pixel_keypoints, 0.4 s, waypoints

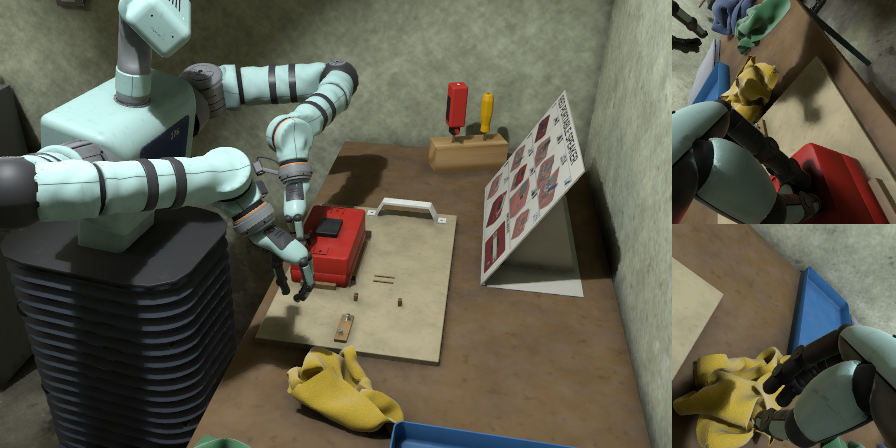R -67 102 1032, 1 86 50, 88 23 -42, 12, tips 12 27 105, 20 52 106, 5 51 105. L -67 32 1287, 19 85 49, -1 -49 87, 8, tips 14 -19 104, 18 -35 103, 6 -45 105. Base. Camera 769, -1 -86 -50

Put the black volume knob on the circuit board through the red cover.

R452497500449594499464601501t500500500i500500500m500500500 L451443500466515506464533494t500508500i502482502m500488500
